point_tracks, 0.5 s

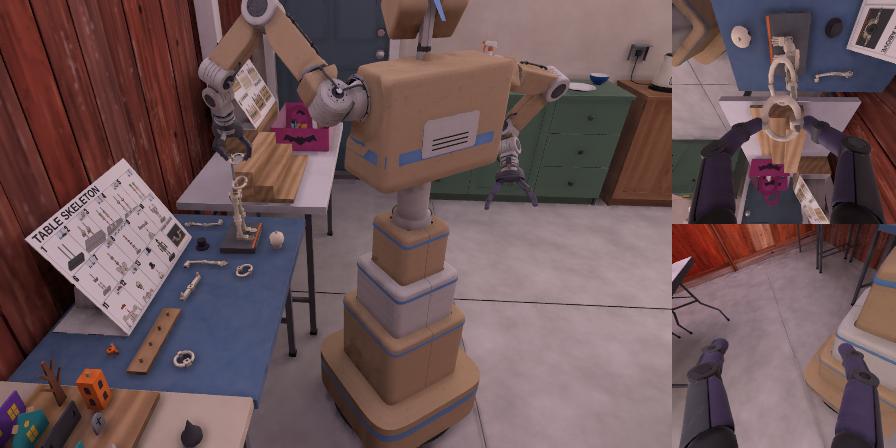R 579 -65 1466, -15 88 -45, -91 5 42, 126, tips 0 -74 146, 0 74 147. L -322 -215 1413, 2 61 79, -100 0 3, 43, tips 0 29 146, 0 -31 146. Base. Camera 881, -1 -85 -53
0: (508.6, 173.4, 1.520)
1: (533.5, 201.7, 1.436)
2: (486.3, 204.9, 1.496)
3: (0.000, -0.074, 0.146)
4: (0.000, 0.074, 0.147)
10: (226.4, 126.2, 1.318)
11: (224.8, 155.7, 1.414)
12: (244.3, 155.7, 1.412)
13: (0.000, 0.029, 0.146)
14: (0.000, -0.031, 0.146)
base: (0.000, 0.000, 0.000)

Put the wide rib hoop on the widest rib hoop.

0: (508.4, 173.3, 1.520)
1: (533.3, 201.7, 1.436)
2: (486.2, 204.8, 1.497)
10: (228.8, 144.6, 1.349)
11: (229.3, 172.6, 1.444)
12: (243.8, 172.5, 1.442)
13: (0.000, 0.010, 0.140)
14: (0.000, -0.004, 0.138)
